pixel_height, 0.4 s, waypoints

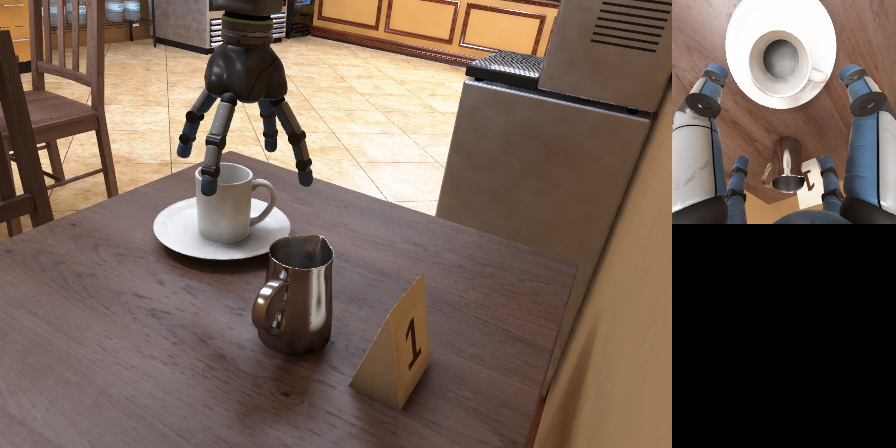R -92 267 658, 0 100 -1, 95 0 -32, 150, tips 0 -87 147, 86 0 146, 0 86 146, -86 0 146. Camera 411, 5 46 88, 99 -11 0

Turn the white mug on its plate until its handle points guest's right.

R225148138501531500500t500500500i500500500m500500500r501500500
